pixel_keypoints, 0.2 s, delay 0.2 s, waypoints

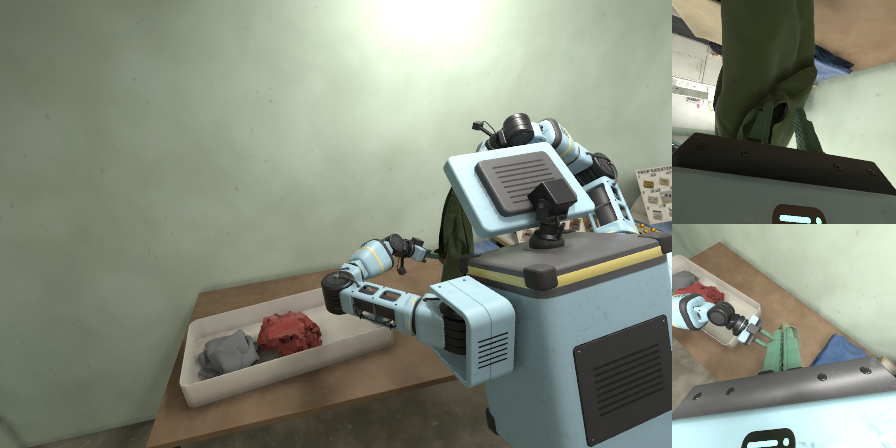R 421 -177 1081, -47 43 77, 47 -61 64, 2. L 368 115 1246, 84 19 51, -44 -32 84, 30. Base. Camera 906, -9 -91 -40

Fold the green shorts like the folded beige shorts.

R654387500624421503625418497 L572536499 B500500500
